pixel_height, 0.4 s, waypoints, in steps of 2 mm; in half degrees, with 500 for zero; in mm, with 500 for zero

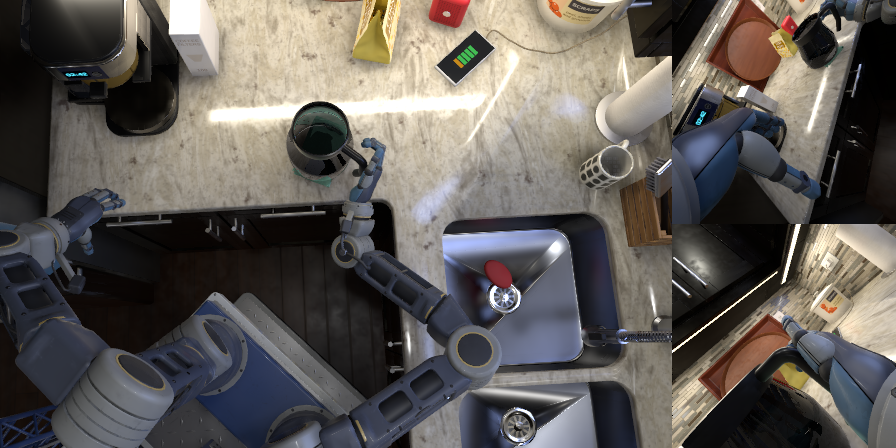R 31 1070 364, -51 -32 80, 86 -11 50, 0, tips 54 80 67, 20 67 88, 4 70 93, -11 65 89. L -419 972 184, 0 100 0, -46 0 -89, 81, tips 12 11 103, 18 -89 104, 3 -89 105, -11 -91 102. Camera 2110, 0 98 19, 100 0 0

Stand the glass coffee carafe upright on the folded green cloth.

R364157521497500498500t500500500i500501500m500501500r500501500 L103224569500500500499t500500500i500500500m500500500r500500500
